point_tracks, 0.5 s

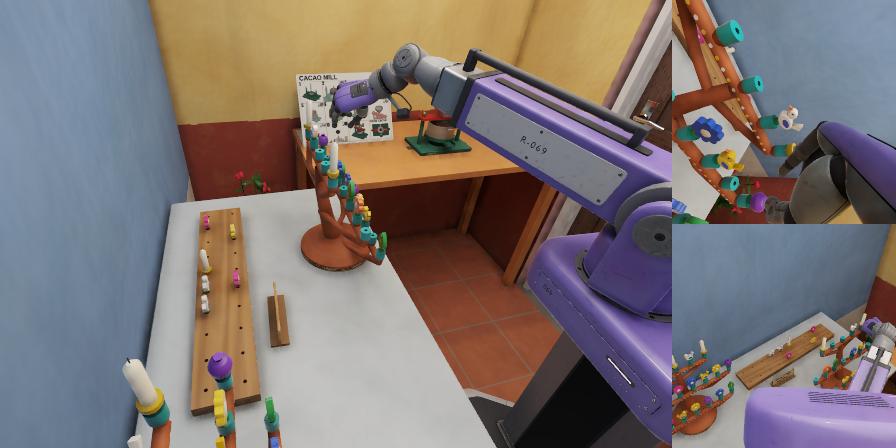R 18 -255 914, -19 32 93, -98 3 -21, 11, tips 15 27 122, 15 68 123, 6 36 87, -9 31 78, -18 32 70. Base. Camera 1468, 4 -80 -60
0: (352.8, 92.2, 0.803)
1: (347.7, 123.2, 0.917)
2: (336.1, 122.9, 0.911)
3: (0.015, 0.027, 0.122)
4: (0.015, 0.068, 0.123)
5: (0.006, 0.036, 0.087)
6: (-0.009, 0.031, 0.078)
7: (-0.018, 0.032, 0.070)
base: (0.000, 0.000, 0.000)

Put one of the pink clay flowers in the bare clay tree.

0: (314.5, 72.7, 0.733)
1: (316.7, 106.7, 0.850)
2: (303.7, 106.0, 0.846)
6: (-0.009, 0.031, 0.077)
7: (-0.018, 0.032, 0.071)
